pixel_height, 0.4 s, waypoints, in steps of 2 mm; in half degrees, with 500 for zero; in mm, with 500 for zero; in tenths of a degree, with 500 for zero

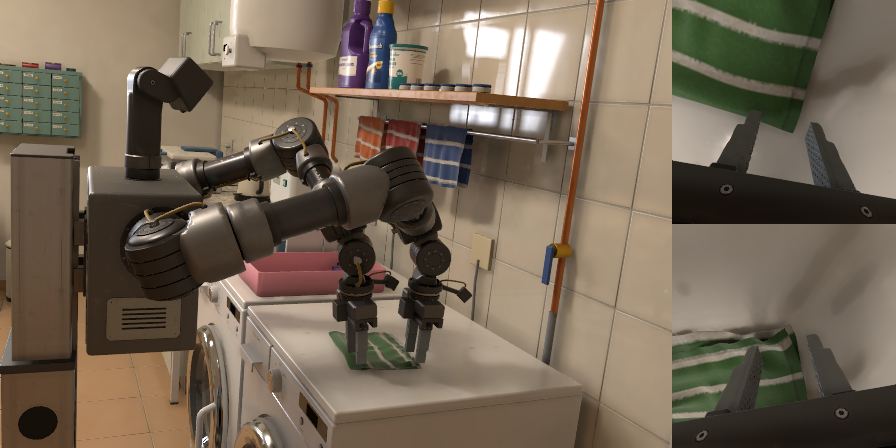R 205 490 1289, -3 100 4, 30 4 -95, 44. L 82 488 1254, 10 99 8, 32 5 -95, 44. Base. Camera 1375, 2 18 98, 100 -8 0

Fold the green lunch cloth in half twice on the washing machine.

R413359432500500500500 L356361433500502500500 B500500500
